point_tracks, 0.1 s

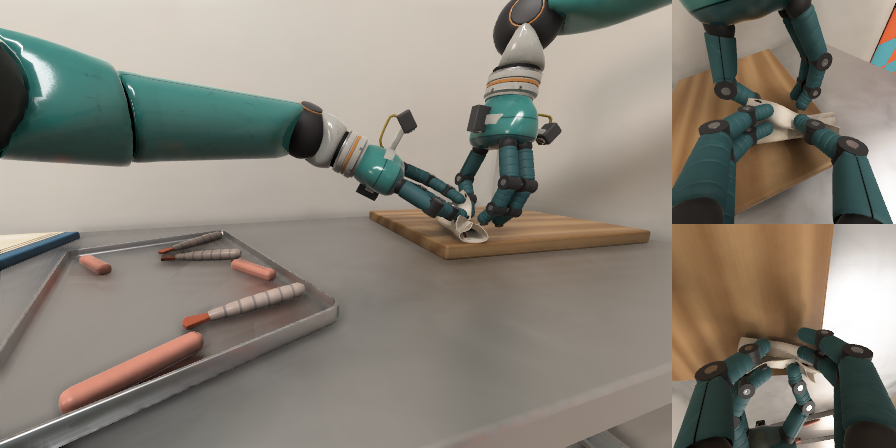R 204 -18 371, -14 97 19, 19 21 -96, 29, tips 0 -24 146, 12 23 147, -12 22 147. L 165 -23 372, 89 45 4, -17 41 -90, 22, tips 0 19 146, 12 -19 146, -12 -20 146. Base. Head -18 12. Camera 959, 0 -98 -21
0: (502.0, 120.9, 0.348)
1: (468.0, 207.3, 0.395)
2: (493.1, 213.2, 0.347)
3: (0.000, -0.024, 0.146)
4: (0.012, 0.023, 0.147)
5: (-0.012, 0.022, 0.147)
10: (376.3, 168.0, 0.368)
11: (455.3, 212.4, 0.354)
12: (448.6, 201.8, 0.391)
13: (0.000, 0.019, 0.146)
14: (0.012, -0.019, 0.146)
15: (-0.012, -0.020, 0.146)
base: (0.000, 0.000, 0.000)
head: (-0.313, 0.209)

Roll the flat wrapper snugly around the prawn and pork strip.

0: (499.7, 120.9, 0.348)
1: (465.9, 207.3, 0.395)
2: (490.9, 213.2, 0.347)
5: (-0.012, 0.023, 0.147)
10: (376.3, 168.0, 0.368)
11: (455.3, 212.4, 0.353)
12: (448.6, 201.8, 0.391)
13: (0.000, 0.019, 0.145)
15: (-0.012, -0.019, 0.146)
